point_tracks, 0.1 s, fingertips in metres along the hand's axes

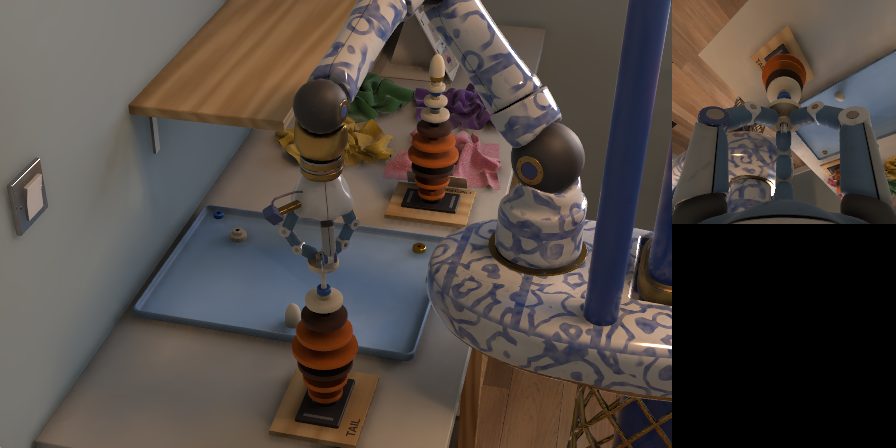R -20 53 1585, 1 85 53, -19 -52 83, 16, tips 0 -16 132, 14 8 131, -14 8 132. Base. Camera 1184, -1 -84 -54
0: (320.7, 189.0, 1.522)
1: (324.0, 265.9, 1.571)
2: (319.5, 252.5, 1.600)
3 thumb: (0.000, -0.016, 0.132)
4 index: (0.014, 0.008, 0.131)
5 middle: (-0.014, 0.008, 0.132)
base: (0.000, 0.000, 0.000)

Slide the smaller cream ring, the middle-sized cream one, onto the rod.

0: (320.7, 190.0, 1.523)
1: (323.0, 264.0, 1.577)
2: (320.4, 256.2, 1.595)
3 thumb: (0.000, -0.009, 0.128)
4 index: (0.004, 0.003, 0.125)
5 middle: (-0.004, 0.003, 0.125)
